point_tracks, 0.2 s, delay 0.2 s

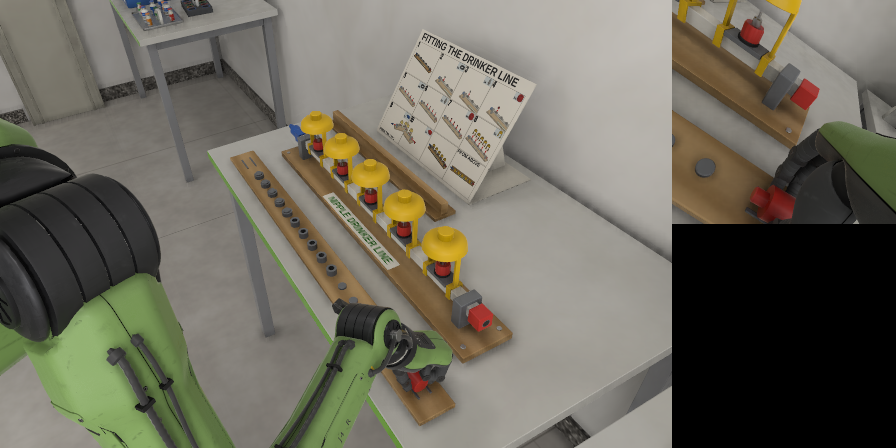R 133 252 874, 2 78 62, 89 -30 35, 23, tips 14 28 124, 25 65 125, 7 66 125, -10 43 56. Base. Camera 786, -7 -77 -63
0: (422.4, 329.4, 0.799)
1: (405.4, 383.1, 0.867)
2: (427.4, 372.6, 0.881)
3: (0.014, 0.028, 0.124)
4: (0.025, 0.065, 0.125)
5: (0.007, 0.066, 0.125)
6: (-0.010, 0.043, 0.056)
base: (0.000, 0.000, 0.000)

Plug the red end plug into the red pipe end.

0: (422.4, 324.0, 0.790)
1: (410.2, 376.4, 0.861)
2: (424.8, 369.3, 0.870)
3: (0.020, 0.068, 0.106)
4: (0.021, 0.043, 0.118)
5: (0.006, 0.047, 0.117)
6: (-0.010, 0.042, 0.056)
